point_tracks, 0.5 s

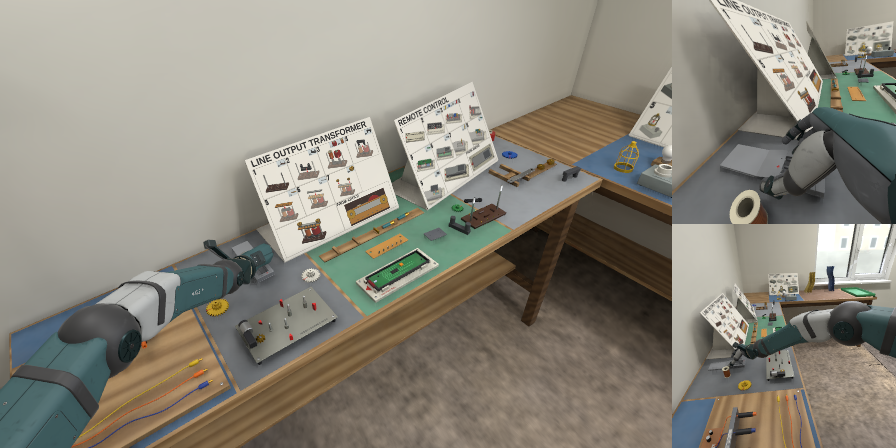R -229 93 1123, -37 17 91, 83 -39 41, 40, tips 15 9 125, 15 84 126, 7 44 74. Base. Camera 785, -6 -79 -61
0: (260.2, 252.2, 1.013)
1: (241.3, 261.4, 1.111)
2: (261.1, 252.2, 1.135)
3: (0.015, 0.009, 0.125)
4: (0.015, 0.084, 0.126)
5: (0.007, 0.044, 0.074)
base: (0.000, 0.000, 0.000)

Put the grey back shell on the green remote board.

0: (263.0, 256.0, 1.031)
1: (244.1, 265.3, 1.128)
2: (263.5, 256.0, 1.152)
4: (0.015, 0.085, 0.125)
5: (0.007, 0.044, 0.075)
